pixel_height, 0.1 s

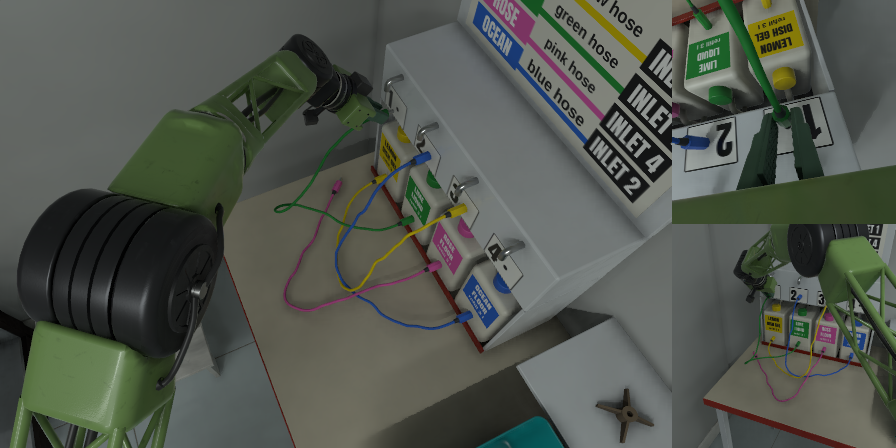R 85 723 645, 63 72 28, -41 0 91, 17. Base. Camera 1015, -1 88 48, 100 1 0

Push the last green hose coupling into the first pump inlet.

R383113293500500500483 B500500500
